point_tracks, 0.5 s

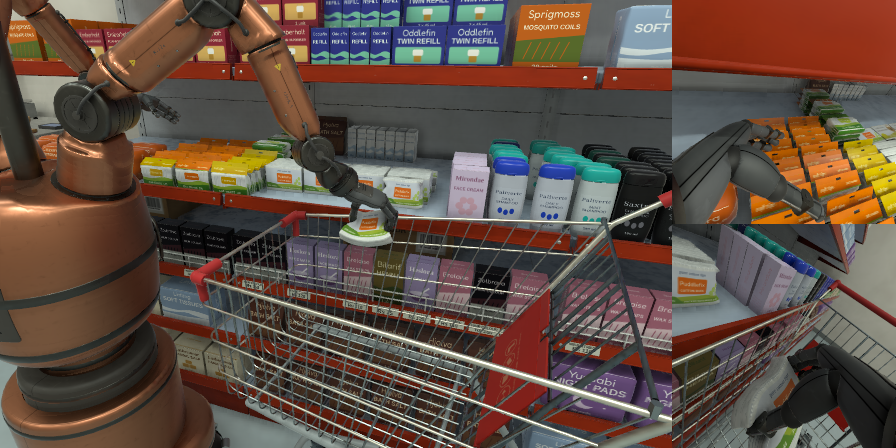R 81 -5 893, 10 74 67, 99 1 -16, 66, tips 13 -5 105, 17 74 106, 3 74 105, -10 70 102. L -529 -339 1275, 77 64 -6, -24 21 -95, 81, tips 13 10 103, 18 -89 104, 3 -89 105, -11 -90 102. Camera 1243, 0 -92 -39
0: (369.4, 176.2, 0.813)
1: (352.3, 220.6, 0.900)
2: (391.6, 220.8, 0.886)
3: (0.013, -0.005, 0.105)
4: (0.017, 0.074, 0.106)
5: (0.003, 0.074, 0.105)
6: (-0.010, 0.070, 0.102)
10: (138.0, 91.0, 1.281)
11: (155.7, 114.0, 1.227)
12: (176.2, 115.4, 1.322)
13: (0.013, 0.010, 0.103)
14: (0.018, -0.089, 0.104)
15: (0.003, -0.089, 0.105)
16: (-0.011, -0.090, 0.102)

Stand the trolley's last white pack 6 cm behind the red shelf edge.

0: (378.2, 167.1, 0.799)
1: (364.9, 197.5, 0.914)
2: (402.8, 198.2, 0.894)
3: (0.012, -0.002, 0.105)
6: (-0.010, 0.069, 0.102)
10: (138.1, 91.0, 1.281)
11: (155.8, 114.1, 1.227)
12: (176.3, 115.4, 1.322)
